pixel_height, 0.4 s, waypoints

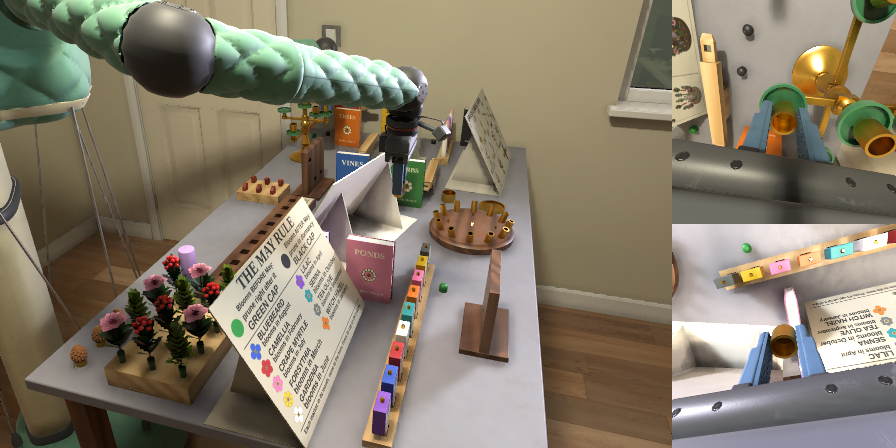R 137 453 1028, 0 100 0, -29 0 -96, 27. L -37 536 1958, 0 100 0, -92 0 38, 27. Base. Camera 750, 0 47 88, 100 0 0

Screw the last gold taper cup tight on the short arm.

R398185297500500500490 L325106215500609499491 B500500500
